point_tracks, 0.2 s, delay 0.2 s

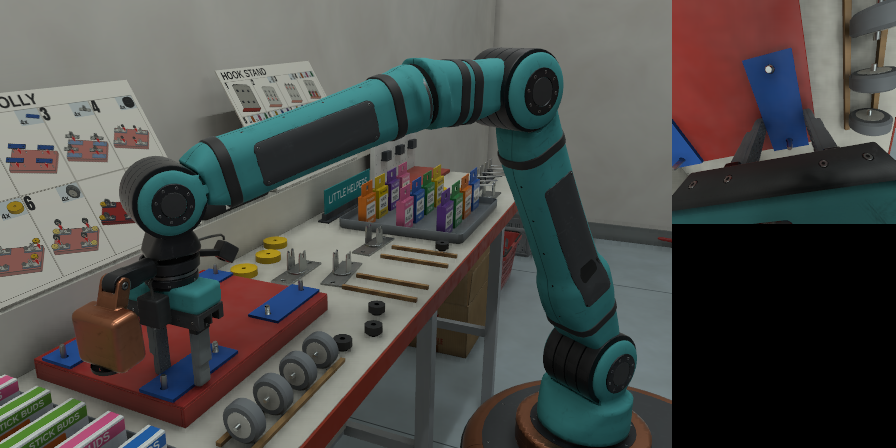R -194 181 779, 2 95 30, 89 12 -44, 53. Base. Camera 447, -2 -95 -30
0: (171.1, 278.8, 0.743)
1: (158.7, 361.0, 0.795)
2: (203.8, 373.8, 0.763)
base: (0.000, 0.000, 0.000)

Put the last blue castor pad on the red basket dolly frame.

0: (171.4, 280.7, 0.744)
1: (154.7, 361.6, 0.798)
2: (208.9, 376.8, 0.761)
